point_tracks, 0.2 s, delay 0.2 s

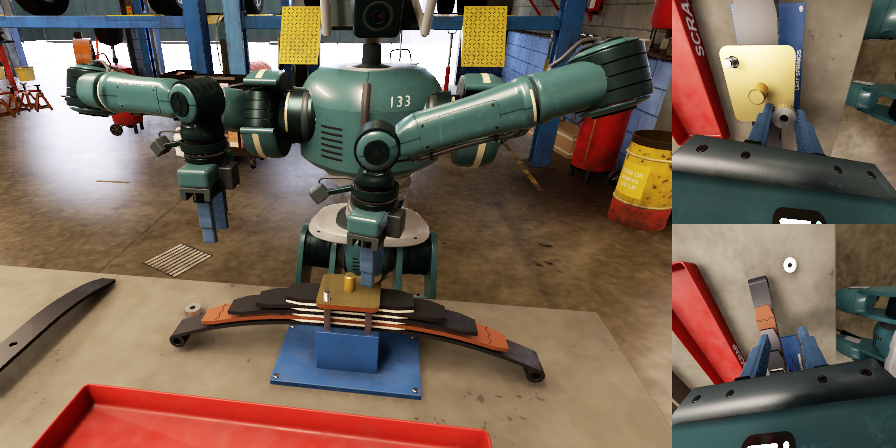R -200 8 714, 0 90 45, 13 -44 89, 40. L 57 78 687, 0 90 45, 37 -41 83, 31. Base. Camera 540, 0 -89 -45
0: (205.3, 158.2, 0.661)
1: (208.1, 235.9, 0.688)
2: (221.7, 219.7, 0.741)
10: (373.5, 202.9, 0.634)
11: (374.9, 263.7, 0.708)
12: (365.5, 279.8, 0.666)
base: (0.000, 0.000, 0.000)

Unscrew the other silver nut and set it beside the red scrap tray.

10: (373.6, 203.0, 0.634)
11: (383.2, 263.7, 0.709)
12: (356.7, 279.7, 0.666)
